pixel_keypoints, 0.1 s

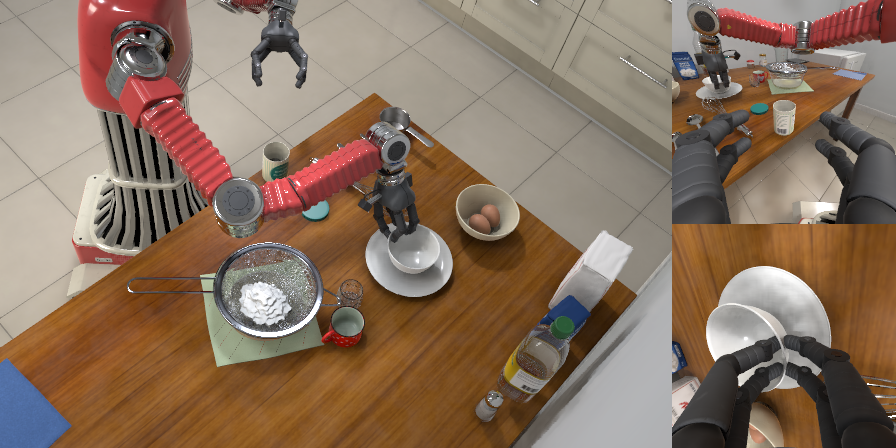R 139 18 1587, 15 77 62, -63 -41 66, 0, tips 18 -7 145, 18 6 146, -18 5 146, -18 -7 146. L -136 -350 1691, 1 94 -35, -99 -3 -10, 78, tips 18 47 146, 18 -47 147, -18 -47 146, -18 47 147. Camera 2120, 10 -56 -82

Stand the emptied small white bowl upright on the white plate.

R555449502563515502557510502t501515492i499475483m500478486r500525484 L444218500t500500500i500500500m500500500r500500500
